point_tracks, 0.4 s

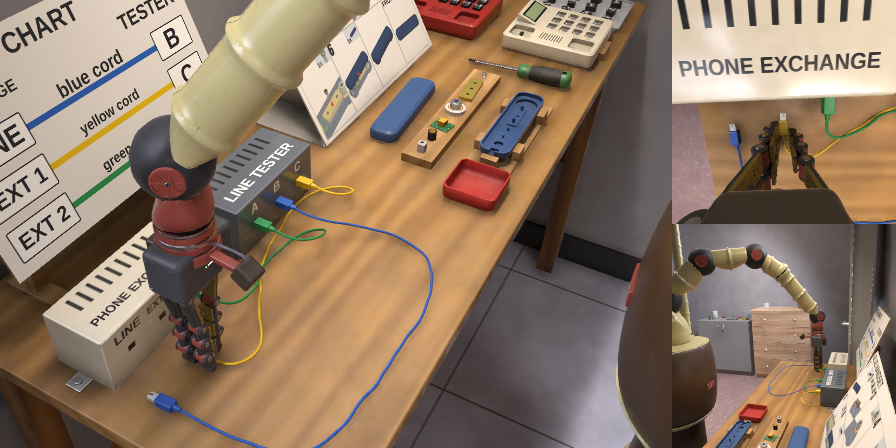R -157 146 884, -1 75 66, 50 -57 66, 13. Camera 716, 1 -75 -66
0: (192.3, 273.8, 0.805)
1: (195.6, 354.1, 0.873)
2: (212.7, 335.3, 0.895)

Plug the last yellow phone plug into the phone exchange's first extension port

0: (191.6, 268.4, 0.800)
1: (198.3, 345.7, 0.872)
2: (208.6, 334.4, 0.886)
